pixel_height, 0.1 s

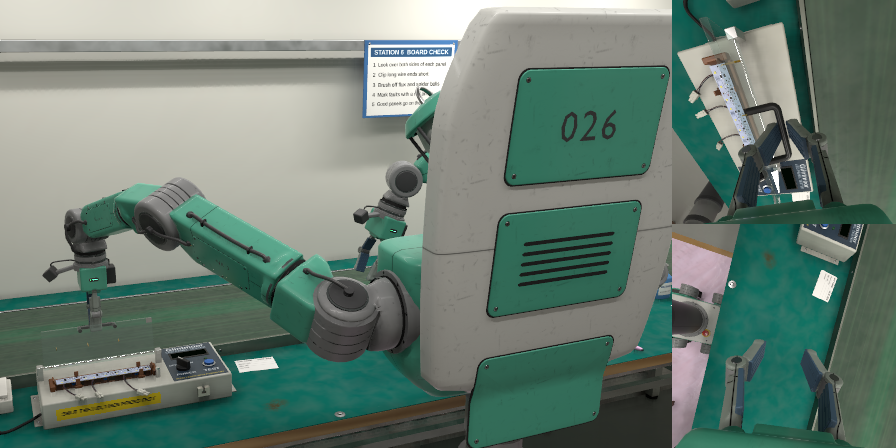R 77 559 1641, -34 94 -9, -44 -8 89, 46. L -495 660 1556, 2 100 -5, -40 5 91, 9. Base. Camera 801, 0 27 96, 100 -2 0

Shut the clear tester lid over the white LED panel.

L094323142500500500499
